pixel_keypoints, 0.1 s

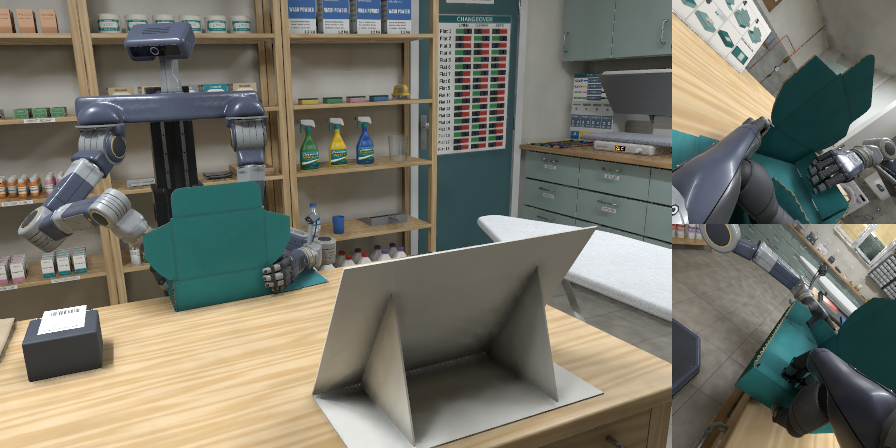R -389 146 1306, 5 97 24, 91 -15 39, 25, tips 15 30 122, 21 70 125, 4 70 124, -13 69 121, -28 71 109. L -201 102 1366, -96 9 -26, -28 -20 94, 96, tips 15 37 106, 21 -129 107, 4 -130 108, -12 -130 104, -29 -120 88. Base. Camera 1347, -3 -97 -25

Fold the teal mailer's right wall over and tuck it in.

R326521496331593502342589496t501513497i499491499m500496500r500497500l500497500 L466560502416554501422576502t502498502i500502501m500499500r500500500l501502501 B500500500
